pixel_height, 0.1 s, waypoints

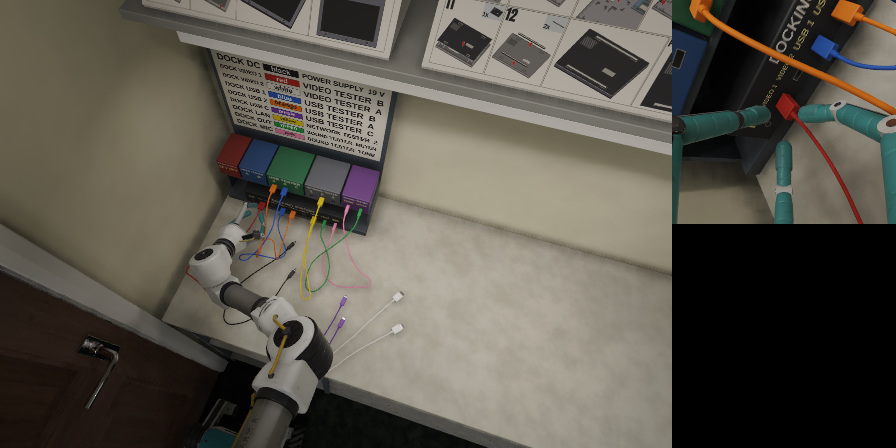R -243 1028 582, 20 53 83, -17 85 -50, 29, tips 0 -21 199, 18 10 199, -18 11 199. Base. Camera 1097, 1 88 47, 100 -1 0

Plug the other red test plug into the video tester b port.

R249211074500500499498t500502500i500500500m502499500 B500500500
